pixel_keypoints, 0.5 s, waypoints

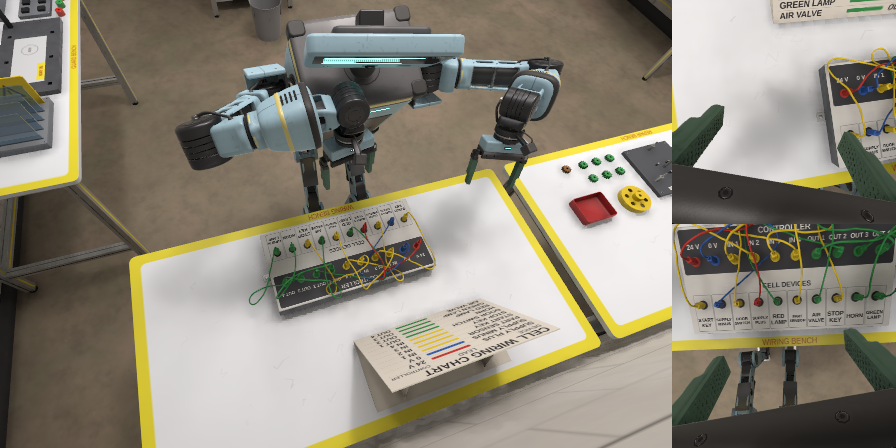R 30 -122 889, 1 58 82, -88 39 -27, 110. L 422 -119 970, -8 80 60, -100 -6 -5, 110. Base. Camera 1056, 7 -46 -88

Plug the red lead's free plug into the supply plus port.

R512369495532412496487439496 L668373500 B500500500
